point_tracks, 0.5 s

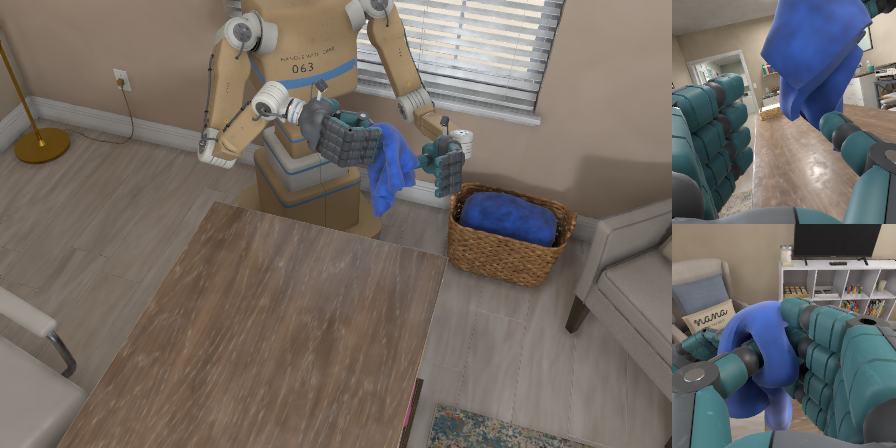R 81 -193 1521, 91 40 -14, -39 67 -63, 5, tips 0 -24 179, 43 7 183, 14 7 183, -14 7 183, -43 7 183. L 230 -131 1677, -51 38 -77, -86 -16 49, 73, tips 0 51 181, 43 -48 184, 14 -48 184, -14 -48 184, -43 -48 184. Camera 2145, 0 -68 -73
0: (323.5, 122.3, 1.537)
1: (371.1, 138.3, 1.529)
2: (367.3, 144.6, 1.512)
3: (0.000, -0.024, 0.179)
4: (0.043, 0.007, 0.183)
5: (0.014, 0.007, 0.183)
6: (-0.014, 0.007, 0.183)
7: (-0.043, 0.007, 0.183)
10: (440.5, 158.8, 1.769)
11: (406.6, 170.7, 1.700)
12: (439.5, 175.2, 1.655)
13: (0.000, 0.051, 0.181)
14: (0.043, -0.048, 0.184)
15: (0.014, -0.048, 0.184)
16: (-0.014, -0.048, 0.184)
17: (-0.043, -0.048, 0.184)

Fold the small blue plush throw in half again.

0: (323.4, 122.4, 1.537)
1: (370.7, 139.1, 1.527)
2: (367.7, 144.0, 1.514)
3: (0.000, -0.001, 0.170)
4: (0.043, -0.003, 0.179)
5: (0.014, -0.003, 0.179)
6: (-0.014, -0.003, 0.179)
7: (-0.043, -0.003, 0.179)
10: (432.9, 165.8, 1.820)
11: (398.2, 175.4, 1.753)
12: (429.5, 181.1, 1.705)
13: (0.000, 0.052, 0.180)
